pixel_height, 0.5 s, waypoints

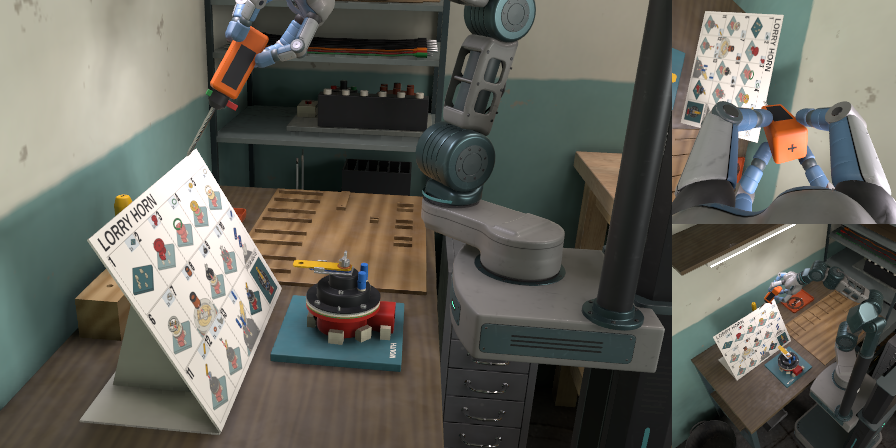R -129 127 1079, -70 65 -31, -68 -45 58, 49, tips 0 -33 156, 34 0 157, 0 34 157, -35 0 157. Base. Camera 582, 1 36 93, 100 -2 0

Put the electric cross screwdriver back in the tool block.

R171067423499527492485t500530485i454500471m500454471r546500471 B500500500
